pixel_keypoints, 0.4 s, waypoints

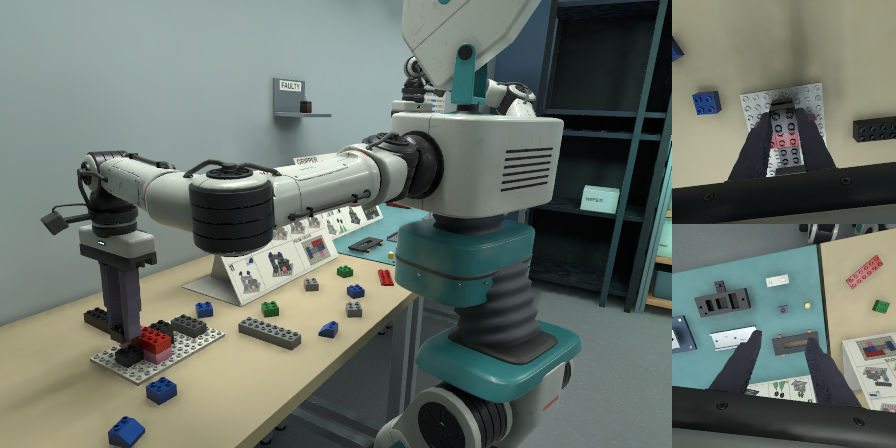R 215 -192 1330, -4 97 26, -76 14 -63, 57. L -350 170 743, -4 97 26, -86 -16 49, 30. Base. Camera 438, 4 -97 -25

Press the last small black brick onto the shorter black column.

R574340501579401500562403500 L284563504283659500298669506 B500500500
